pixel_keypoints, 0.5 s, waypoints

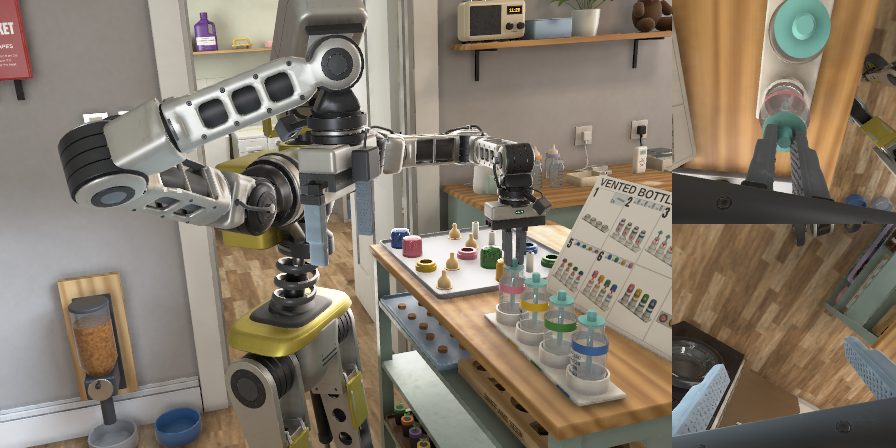R 10 19 749, 6 96 28, 48 -28 84, 110. L 367 71 1268, 6 96 28, -99 10 -11, 14. Base. Camera 598, -6 -96 -28

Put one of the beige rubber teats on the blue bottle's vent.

R502376500 L677464501663550500687547501 B500500500
